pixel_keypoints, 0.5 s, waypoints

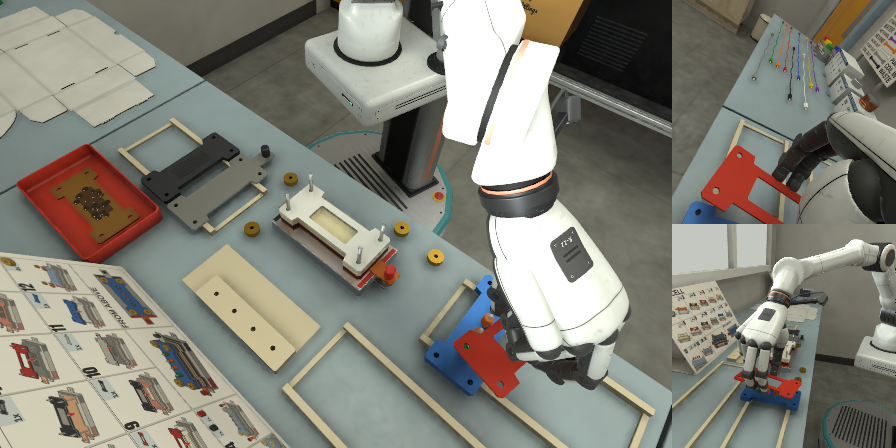R 227 125 479, 0 59 81, 57 66 -49, 49, tips 21 31 176, 33 101 178, 9 102 178, -14 60 80, -31 59 72. Base. Camera 561, 2 -57 -82

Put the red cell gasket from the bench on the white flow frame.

R630463560599527545609583551t501512498i499494499m500494498r500500500l501500500 B500500500
